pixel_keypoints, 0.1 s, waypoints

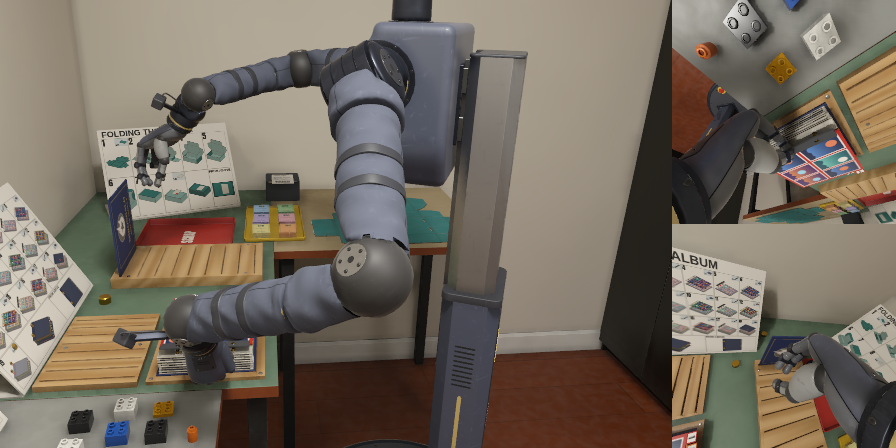R -415 -98 1273, -8 99 13, -91 -13 40, 14, tips 15 33 125, 24 61 125, 7 62 126, -9 40 66, -21 39 60. L -236 223 1017, -12 -11 99, -13 -98 -12, 0, tips 15 -40 124, 17 -53 126, 6 -46 62, -10 -43 56, -22 -42 51. Base. Camera 631, 2 -94 -35

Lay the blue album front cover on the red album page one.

R300353523306432537295430529t501500500i500500500m500500500r500500500l500500500 L361708502370674503370691501t503491498i502509497m500501501r500500500l501501501 B500500500
